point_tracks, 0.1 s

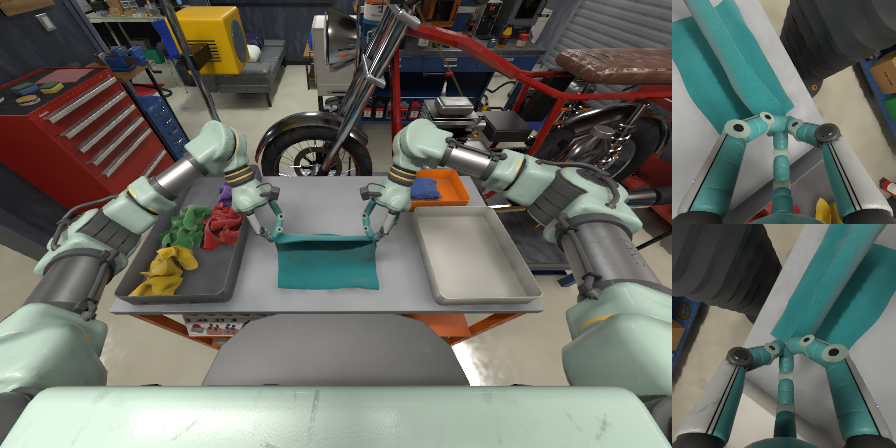R 103 30 579, -28 85 45, -1 -47 88, 4, tips 0 -6 146, 11 6 145, -8 8 146. L -166 31 577, 31 85 43, -3 46 -89, 0, tips 0 5 146, 7 1 141, -7 -9 144. Base. Head 0 52. Camera 1533, 0 -61 -79
0: (393.2, 192.3, 0.526)
1: (375.8, 237.1, 0.568)
2: (374.2, 232.3, 0.590)
3: (0.000, -0.006, 0.146)
4: (0.011, 0.006, 0.145)
5: (-0.008, 0.008, 0.146)
10: (248.3, 193.0, 0.525)
11: (269.4, 237.2, 0.568)
12: (271.6, 233.2, 0.585)
13: (0.000, 0.005, 0.146)
14: (0.007, 0.001, 0.141)
15: (-0.007, -0.009, 0.144)
base: (0.000, 0.000, 0.000)
head: (0.000, 0.907)

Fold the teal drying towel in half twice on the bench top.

0: (392.5, 191.8, 0.529)
1: (375.9, 237.5, 0.568)
2: (373.6, 230.3, 0.600)
3: (0.000, 0.015, 0.132)
4: (-0.013, -0.007, 0.128)
5: (0.017, -0.010, 0.126)
10: (249.1, 192.8, 0.528)
11: (269.2, 238.0, 0.566)
12: (272.7, 231.4, 0.596)
13: (0.000, -0.015, 0.133)
14: (-0.010, 0.006, 0.130)
15: (0.015, 0.009, 0.127)
head: (-0.001, 0.907)
